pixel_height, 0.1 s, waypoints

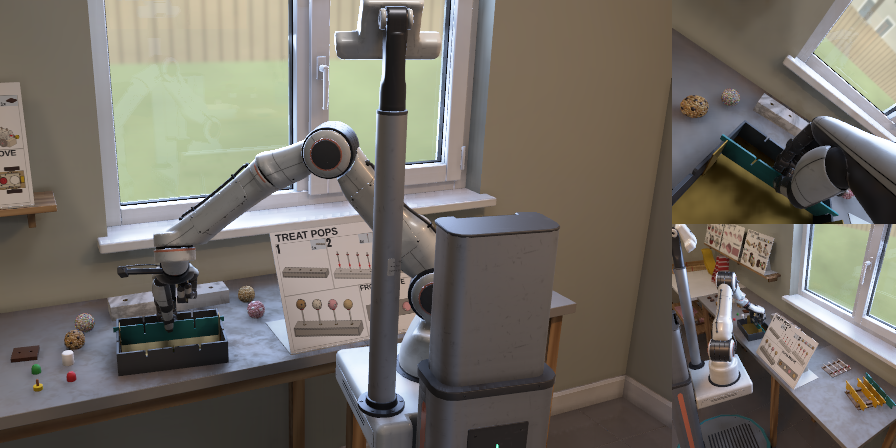R -398 772 1602, -1 100 7, -28 -7 96, 0, tips 20 57 176, 33 73 177, 8 74 176, -14 61 80, -31 60 72. Base. Camera 832, 0 30 95, 100 -2 0

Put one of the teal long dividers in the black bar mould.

R167324053t505512496i498491496m499493496r500500500l501500500 B501499500
